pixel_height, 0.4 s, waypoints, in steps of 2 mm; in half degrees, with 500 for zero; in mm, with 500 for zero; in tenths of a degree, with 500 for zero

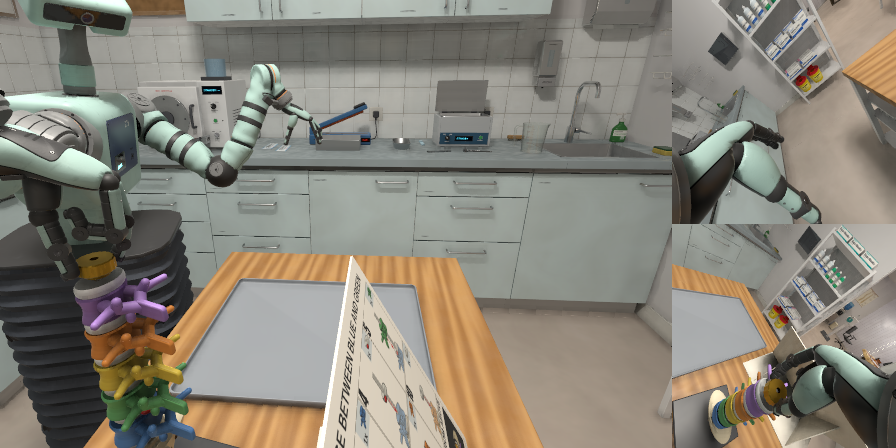R -205 144 288, 0 100 0, 97 0 26, 7, tips 1 25 105, 25 53 106, 5 38 58. L -101 196 1156, 0 100 0, -98 0 -19, 81, tips 13 10 103, 18 -89 104, 3 -90 105. Base. Camera 1305, 0 37 93, 100 1 0

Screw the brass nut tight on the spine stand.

R093257580500500500505t496496500i503503500m500500499 L302141554 B500500500
